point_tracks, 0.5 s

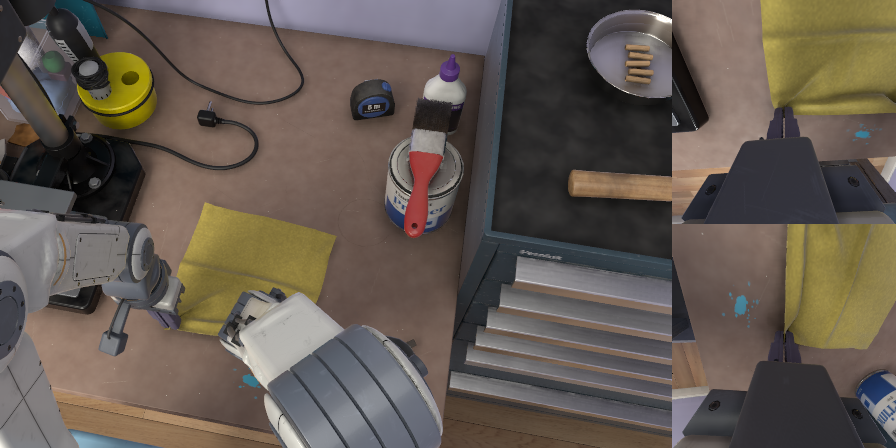R -69 168 928, 5 24 97, 18 -96 23, 2. L -239 139 946, 2 45 89, 98 16 -10, 2. Camera 924, -1 -45 -89
0: (273.7, 336.0, 0.812)
1: (284.4, 350.3, 0.925)
2: (287.5, 334.5, 0.930)
10: (146.4, 289.8, 0.838)
11: (176.5, 320.9, 0.945)
12: (161.7, 318.2, 0.947)

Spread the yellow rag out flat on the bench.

0: (274.9, 341.0, 0.810)
1: (284.5, 360.0, 0.922)
2: (289.6, 333.5, 0.931)
10: (147.2, 291.7, 0.844)
11: (177.6, 322.5, 0.951)
12: (161.6, 319.6, 0.953)
